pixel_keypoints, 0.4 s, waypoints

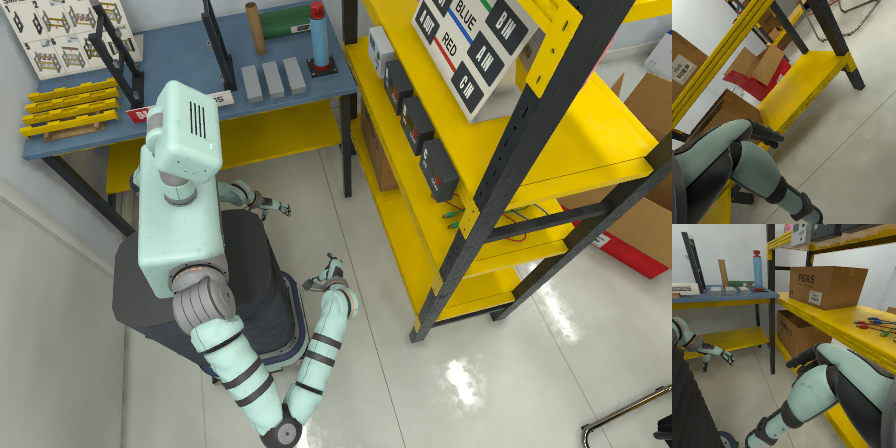R -44 126 1100, -54 8 84, 52 -75 41, 61, tips 13 -11 103, 13 89 104, 5 37 62. L -228 -29 1463, 5 50 87, -97 22 -7, 81, tips 13 10 103, 18 -89 104, 3 -90 105. Base. Camera 1829, -5 -50 -86

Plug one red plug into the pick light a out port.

R508564502477578503491549500t500500500i501500500m500500500 L433461502426492501452483501 B559557499
